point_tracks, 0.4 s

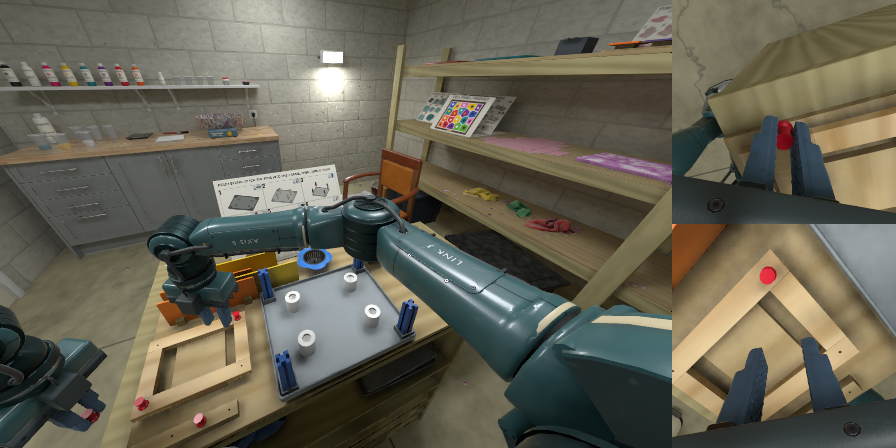R -247 198 467, 0 84 55, 99 6 -9, 30. L -394 302 355, 0 84 54, 10 -54 84, 13. Base. Head -23 33. Camera 535, 0 -84 -54
0: (197.0, 277.7, 0.401)
1: (205.4, 316.9, 0.469)
2: (227.9, 319.2, 0.465)
10: (30.5, 378.1, 0.290)
11: (96.5, 401.4, 0.368)
12: (75.2, 427.1, 0.341)
base: (0.000, 0.000, 0.000)
head: (-0.400, 0.573)

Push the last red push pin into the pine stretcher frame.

0: (231.4, 289.7, 0.391)
1: (234.7, 328.4, 0.458)
2: (258.0, 330.9, 0.454)
10: (69.9, 330.3, 0.351)
11: (116.0, 362.3, 0.424)
12: (105.9, 374.0, 0.408)
